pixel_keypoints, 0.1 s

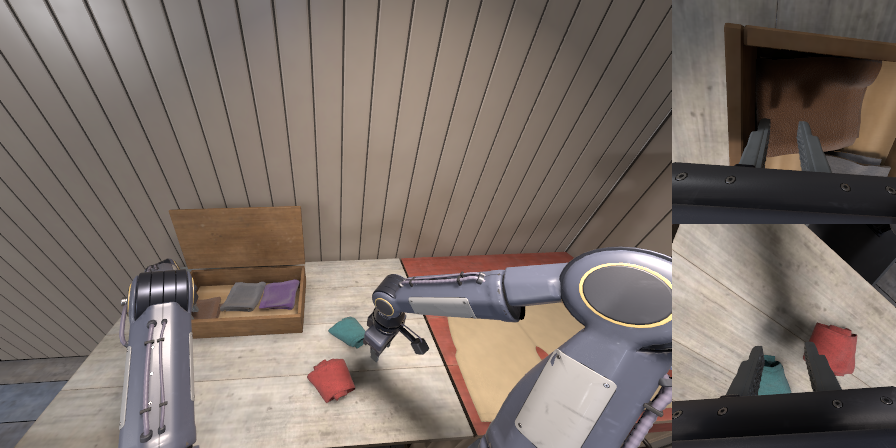R 120 335 600, 0 83 56, -71 39 -58, 42. L -515 323 804, 0 79 61, -7 -61 79, 28. Base. Camera 796, 0 -83 -56

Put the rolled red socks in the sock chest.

R549646500 L340594487357615493352637482 B500500500
